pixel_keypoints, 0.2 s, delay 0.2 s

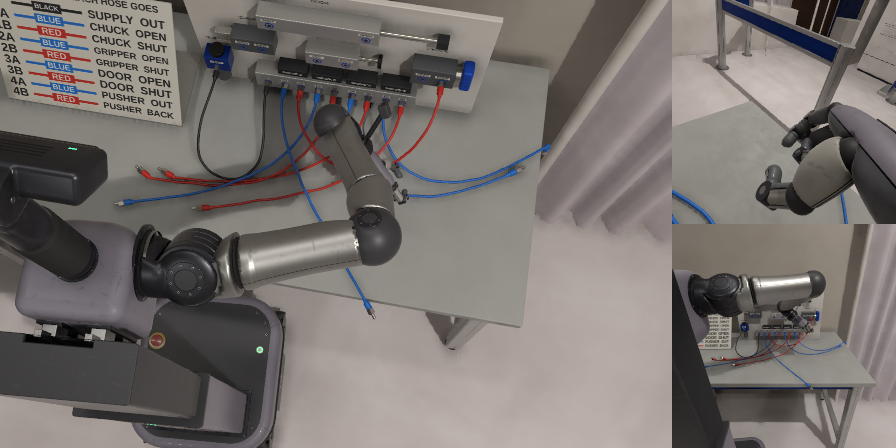R 133 -77 1400, 61 14 78, 24 91 -35, 14, tips 14 21 90, 14 58 92, 5 37 62, -9 34 55. Base. Camera 2281, -2 -30 -95

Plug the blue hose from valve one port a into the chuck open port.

R518452518555466513555493513t500500500i500499499m500500500r500499500 B500500500
